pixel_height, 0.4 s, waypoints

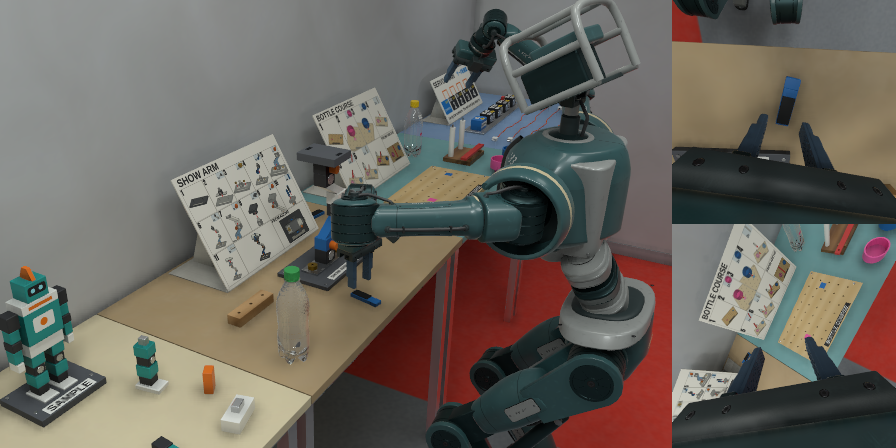R 347 457 1968, -32 82 47, 95 28 15, 58. L 57 810 1449, 0 100 0, -65 0 -76, 45. Base. Camera 861, 0 42 91, 100 0 0

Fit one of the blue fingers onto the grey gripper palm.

R457079405 L359292013500500500500 B500500500
